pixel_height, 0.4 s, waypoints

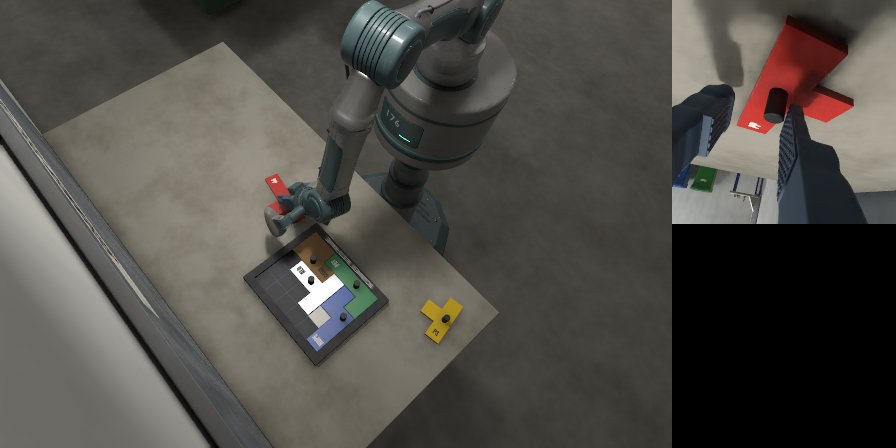R -59 1069 607, -43 78 46, -75 -3 -66, 40. Base. Camera 1103, 7 89 45, 100 -7 0

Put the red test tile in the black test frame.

R283198031500500500500
